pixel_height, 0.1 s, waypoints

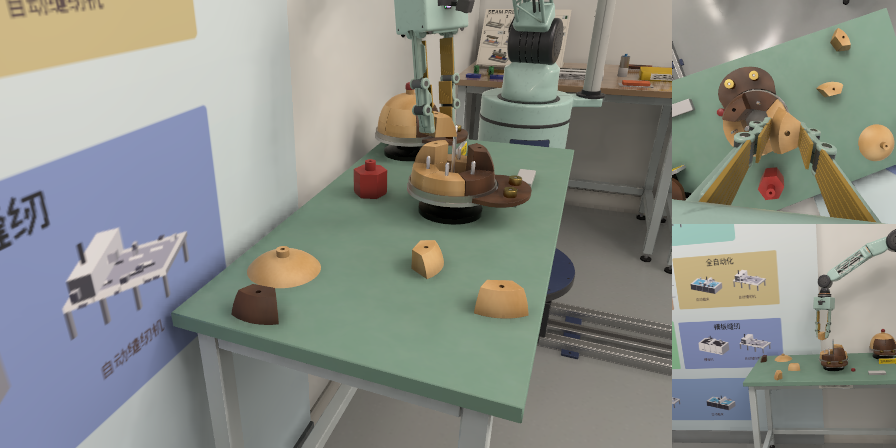R 194 285 1085, 8 99 -13, -78 -2 -62, 47. Base. Camera 512, -1 43 90, 100 2 0

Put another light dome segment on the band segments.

R448098252502477496491 B500501500
